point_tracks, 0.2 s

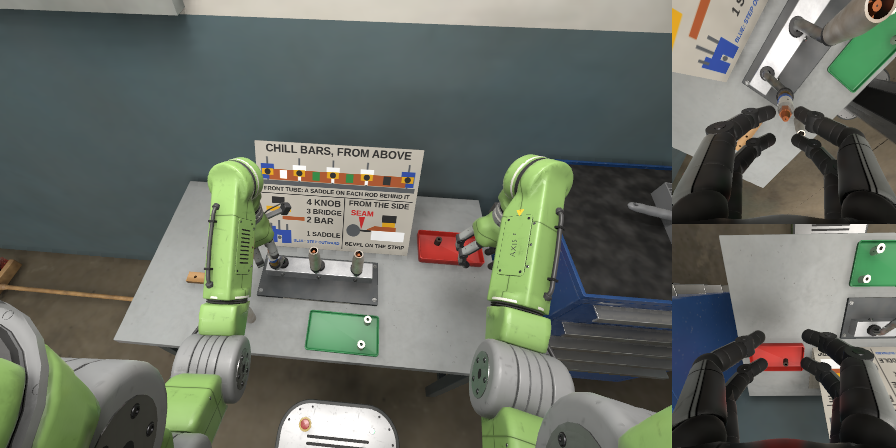R 324 76 705, 0 57 82, -100 -6 4, 40, tips 18 -28 147, 18 28 147, -18 28 146, -18 -28 146. L -180 69 761, 0 57 82, 49 71 -50, 19, tips 18 18 146, 18 -17 146, -18 -17 147, -18 17 147. Base. Head 5 55. Camera 1646, 0 -57 -82
0: (500.0, 226.8, 0.607)
1: (490.4, 257.1, 0.704)
2: (463.6, 255.4, 0.707)
3: (0.018, -0.028, 0.147)
4: (0.018, 0.028, 0.147)
5: (-0.018, 0.028, 0.146)
6: (-0.018, -0.028, 0.146)
10: (251.4, 223.0, 0.663)
11: (265.1, 257.0, 0.751)
12: (259.0, 244.8, 0.771)
13: (0.018, 0.018, 0.146)
14: (0.018, -0.017, 0.146)
15: (-0.018, -0.017, 0.147)
16: (-0.018, 0.017, 0.147)
base: (0.000, 0.000, 0.000)
head: (0.086, 0.959)

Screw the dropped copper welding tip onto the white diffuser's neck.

0: (499.9, 227.2, 0.607)
1: (490.3, 257.4, 0.704)
2: (463.5, 255.6, 0.707)
10: (251.4, 223.3, 0.663)
11: (264.8, 256.7, 0.753)
12: (259.3, 245.7, 0.770)
13: (0.019, 0.016, 0.146)
14: (0.018, -0.014, 0.145)
15: (-0.018, -0.014, 0.146)
16: (-0.018, 0.014, 0.146)
head: (0.087, 0.959)
